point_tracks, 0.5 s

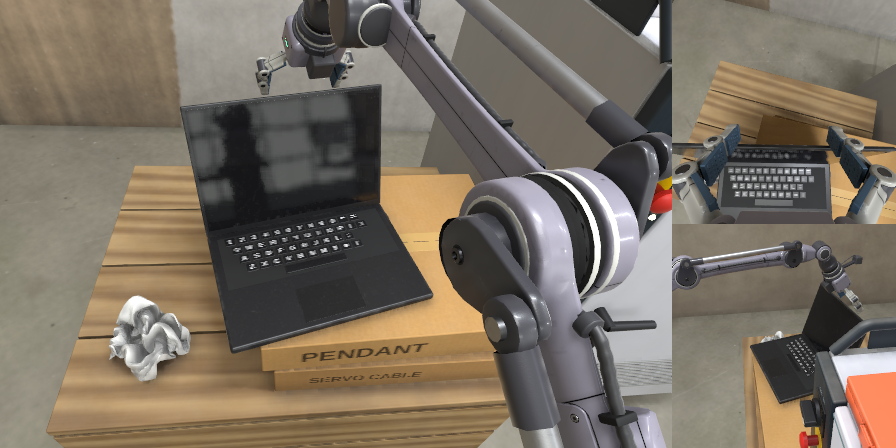R -60 -226 707, -25 21 95, 94 -19 29, 106. Camera 1368, 9 -68 -72
0: (313.5, 39.6, 0.594)
1: (260.1, 88.1, 0.689)
2: (334.7, 80.7, 0.726)

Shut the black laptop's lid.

0: (312.6, 46.4, 0.603)
1: (260.0, 93.2, 0.698)
2: (333.6, 85.7, 0.735)
